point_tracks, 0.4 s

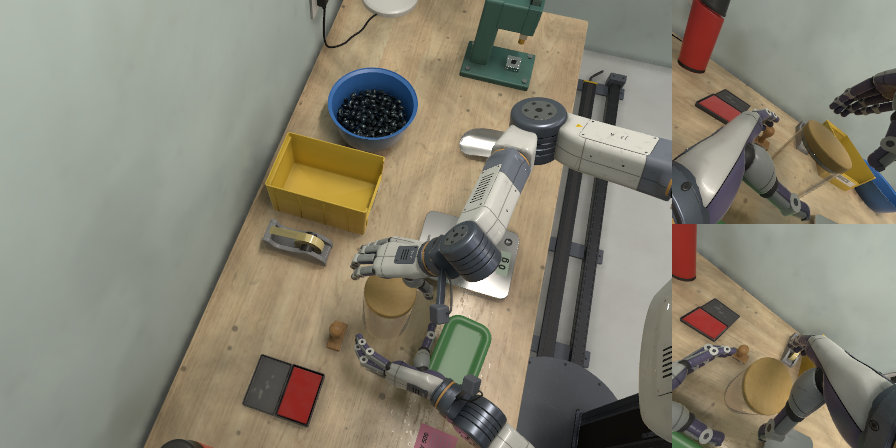R 102 111 1019, 2 44 90, -95 -27 16, 96, tips 15 -22 117, 21 115 118, 4 117 119, -13 117 116, -28 114 95. L 115 207 1074, -15 -74 66, 99 -15 6, 96, tips 15 24 116, 21 -119 116, 4 -120 117, -13 -120 113, -28 -115 94. Camera 1185, -2 -44 -90
0: (395.6, 258.6, 0.912)
1: (421.4, 292.9, 1.010)
2: (360.5, 274.6, 1.028)
3: (0.015, -0.022, 0.117)
4: (0.021, 0.115, 0.118)
5: (0.004, 0.117, 0.119)
6: (-0.013, 0.117, 0.116)
7: (-0.028, 0.114, 0.095)
10: (409.5, 387.7, 0.995)
11: (423.8, 324.9, 1.077)
12: (365.0, 334.8, 1.070)
13: (0.015, 0.024, 0.116)
14: (0.021, -0.119, 0.116)
15: (0.004, -0.120, 0.117)
16: (-0.013, -0.120, 0.113)
17: (-0.028, -0.115, 0.094)

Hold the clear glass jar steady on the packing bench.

0: (394.6, 263.6, 0.931)
1: (420.1, 296.8, 1.030)
2: (360.3, 278.7, 1.048)
3: (0.015, -0.018, 0.119)
4: (0.021, 0.114, 0.119)
5: (0.004, 0.115, 0.119)
6: (-0.013, 0.115, 0.117)
7: (-0.028, 0.113, 0.096)
10: (405.0, 369.1, 1.019)
11: (419.3, 309.2, 1.101)
12: (361.8, 318.8, 1.095)
13: (0.015, 0.022, 0.118)
14: (0.021, -0.116, 0.117)
15: (0.004, -0.118, 0.118)
16: (-0.012, -0.117, 0.116)
17: (-0.028, -0.115, 0.095)
